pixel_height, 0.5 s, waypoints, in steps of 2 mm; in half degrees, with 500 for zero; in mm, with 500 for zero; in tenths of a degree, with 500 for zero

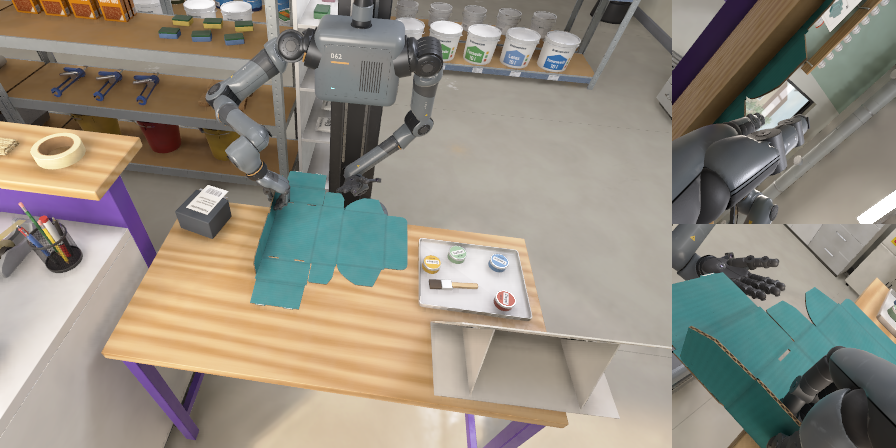R -164 904 931, -13 99 -1, 99 13 7, 0, tips 17 40 122, 24 56 123, 6 53 123, -13 48 118. L 95 929 1146, -16 -99 -2, 20 -5 98, 47, tips 71 -87 86, 34 -146 92, 6 -155 100, -22 -148 93. Base. Camera 1752, 3 73 68, 100 -3 0

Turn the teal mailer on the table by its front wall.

R274201424500500500500t501522490i499483492m500495497r500495497 L352169405500500500501i500500500m500498497r500500500 B500500500
